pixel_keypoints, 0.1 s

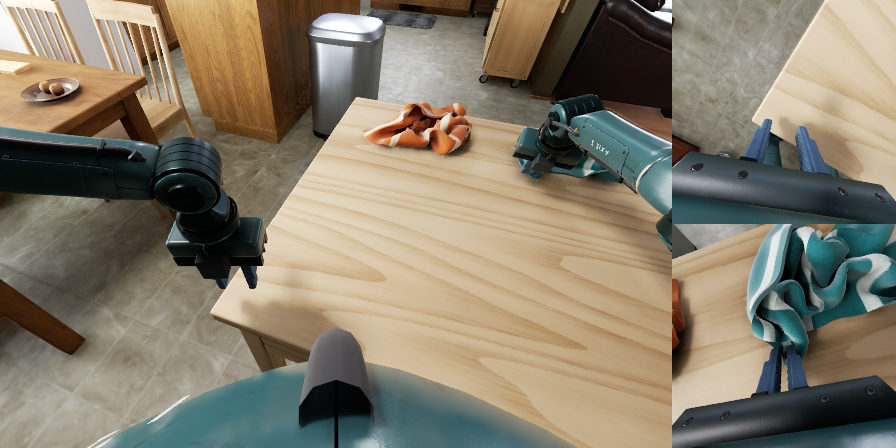R 447 -127 739, 21 26 94, 90 31 -29, 9. L -150 84 490, 0 64 77, 100 0 0, 34. Base. Head 0 48. Camera 1282, 0 -67 -74

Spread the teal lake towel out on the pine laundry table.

R714381504687417502698421505 L379508501419581501383581501 B500500500 E500500
